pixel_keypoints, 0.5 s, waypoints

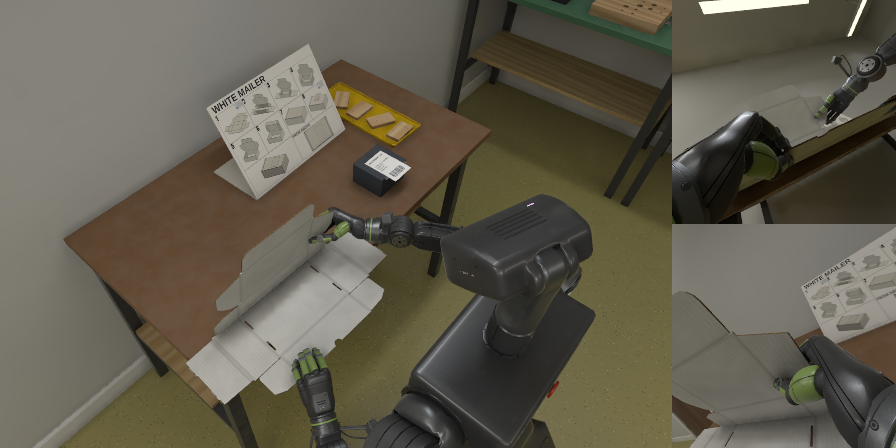R -61 32 1292, -85 52 -10, -52 -79 32, 0, tips 16 39 123, 22 50 126, 4 51 124, -14 49 123, -28 49 109. L -53 304 1213, -28 -58 77, 6 79 61, 0, tips 15 -39 123, 21 -51 124, 2 -51 125, -12 -51 122, -28 -48 109. Base. Camera 1984, 0 -65 -76

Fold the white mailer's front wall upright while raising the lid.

R529507492488543501485533497t503538478i496472484m501491494r503488493l500500500 L490755502477696502476688502t506460476i498521489m503514492r500502499l501501499 B500500500
